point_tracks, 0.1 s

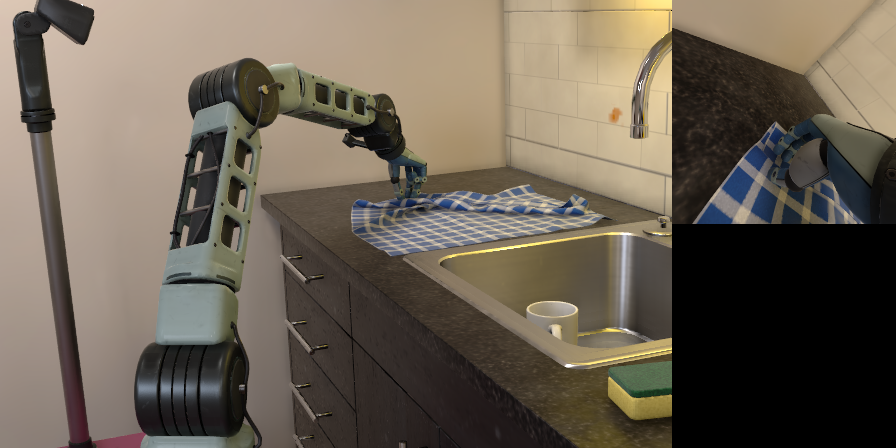R 147 -60 1962, 9 96 26, 68 -25 69, 16, tips 12 25 104, 20 54 105, 5 54 105, -8 34 55, -18 33 50. Camera 1328, -6 -97 -23
0: (400.8, 138.0, 1.930)
1: (399.6, 196.4, 1.949)
2: (410.4, 192.3, 1.974)
3: (0.012, 0.025, 0.104)
4: (0.020, 0.054, 0.105)
5: (0.005, 0.054, 0.105)
6: (-0.008, 0.034, 0.055)
7: (-0.018, 0.033, 0.050)

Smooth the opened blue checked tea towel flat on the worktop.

0: (401.3, 138.7, 1.931)
1: (399.8, 197.1, 1.949)
2: (411.1, 192.9, 1.975)
3: (0.013, 0.023, 0.104)
4: (0.020, 0.055, 0.105)
5: (0.005, 0.055, 0.105)
